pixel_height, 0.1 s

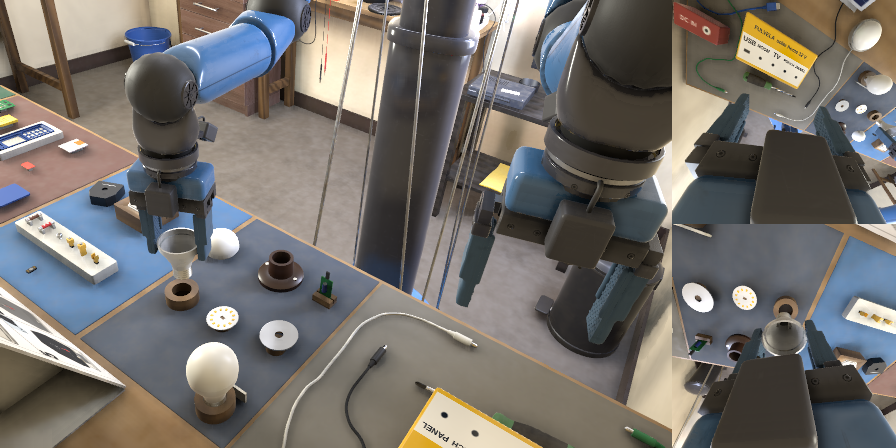R -172 466 550, 0 100 -1, -99 0 12, 58. L 185 288 298, 0 100 0, -95 0 30, 94. Base. Camera 570, 5 60 80, 100 -9 0

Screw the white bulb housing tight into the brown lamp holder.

R188234118500466500493 L531301282 B500500500
